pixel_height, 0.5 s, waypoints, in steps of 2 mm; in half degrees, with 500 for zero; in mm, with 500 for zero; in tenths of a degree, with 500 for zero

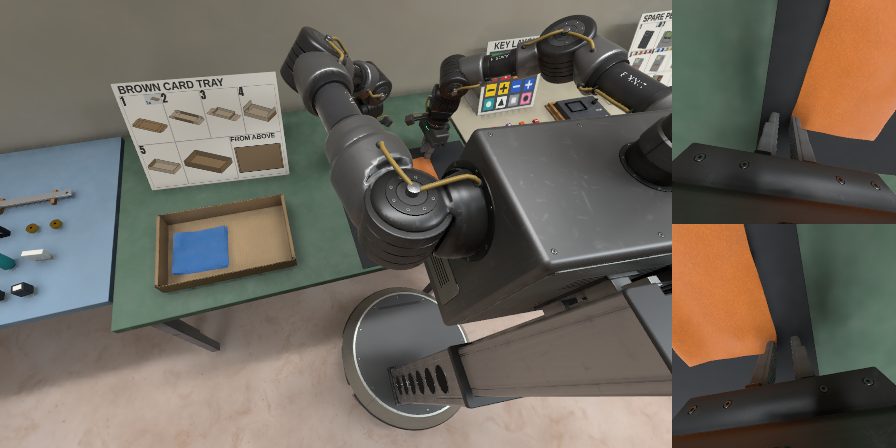R 339 804 727, 2 100 -7, -24 7 97, 21. L 111 803 677, 2 100 -6, 24 -6 -97, 16. Base. Camera 1606, 4 88 48, 100 -4 0

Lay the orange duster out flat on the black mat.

R427144418507500502506 L361153418507500502514 B500500500
